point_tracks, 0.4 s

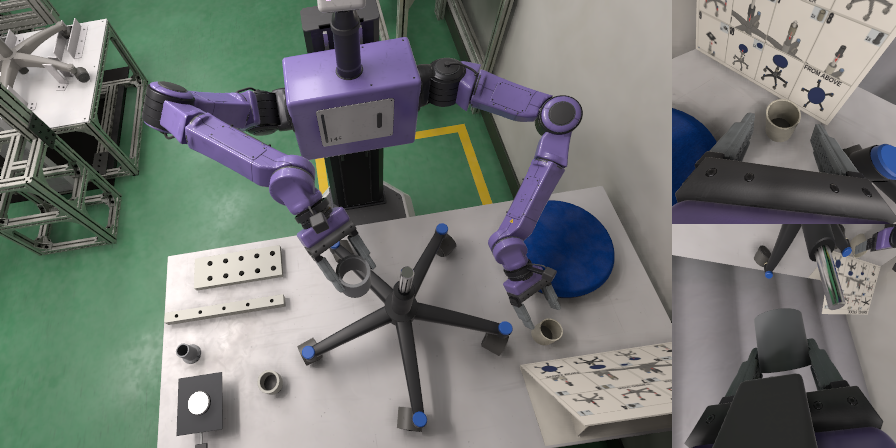R 34 94 792, 54 82 18, 80 -56 20, 63. L 534 234 1087, 50 85 17, -84 52 -17, 79. Base. Camera 1211, -9 -45 -89
0: (318.3, 220.5, 0.771)
1: (335.3, 285.8, 0.784)
2: (370.0, 260.1, 0.800)
10: (521.0, 274.7, 1.067)
11: (525.9, 323.7, 1.079)
12: (554.6, 302.5, 1.096)
base: (0.000, 0.000, 0.000)

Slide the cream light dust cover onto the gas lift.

0: (367.0, 208.1, 0.772)
1: (385.3, 271.9, 0.786)
2: (414.9, 249.5, 0.800)
10: (528.3, 290.8, 1.079)
11: (533.1, 339.1, 1.091)
12: (561.3, 318.0, 1.108)
